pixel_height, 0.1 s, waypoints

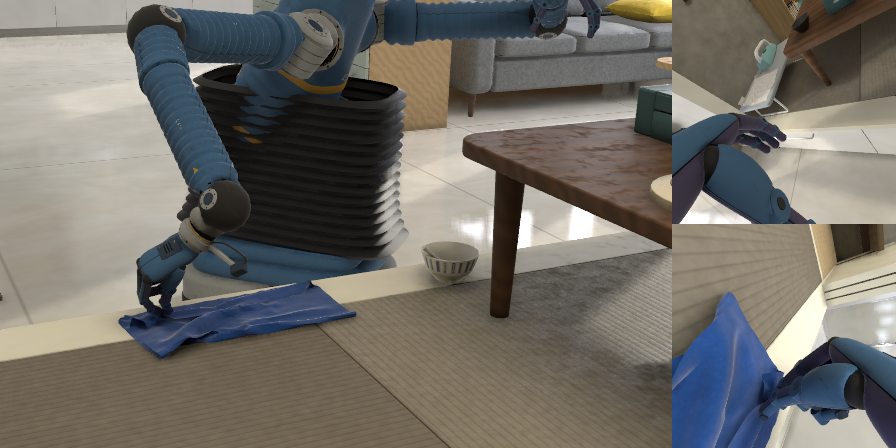R -291 715 1632, -17 90 40, -89 4 -45, 0, tips 16 30 145, 16 47 141, 6 35 74, -9 34 61. L 551 322 2448, 0 100 0, -94 0 33, 116, tips 15 27 139, 23 -111 142, 6 -111 142, -10 -112 137. Camera 749, 1 32 95, 100 -2 0

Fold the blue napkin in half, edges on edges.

R160304039491500494501t499503500i500497499m501500497r500499500 L560030426500500500500
